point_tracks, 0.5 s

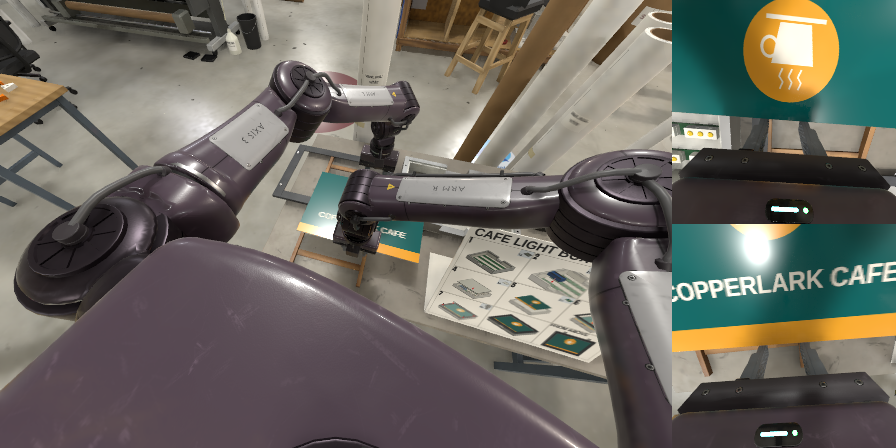R 54 73 643, 3 41 91, 96 25 -15, 45. L 130 -147 769, -3 57 82, -96 -25 15, 42. Base. Head 31 60. Camera 1567, 0 -49 -87
0: (356.1, 233.0, 0.534)
1: (342.9, 245.4, 0.648)
2: (364.9, 251.5, 0.639)
10: (379.4, 150.8, 0.670)
11: (364.0, 178.0, 0.773)
12: (381.8, 182.1, 0.764)
base: (0.000, 0.000, 0.000)
head: (0.550, 1.052)

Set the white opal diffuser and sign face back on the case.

0: (356.8, 232.0, 0.534)
1: (343.6, 244.1, 0.648)
2: (365.6, 250.3, 0.639)
10: (379.7, 151.1, 0.669)
11: (364.1, 178.4, 0.772)
12: (382.0, 182.5, 0.763)
base: (0.016, -0.005, 0.000)
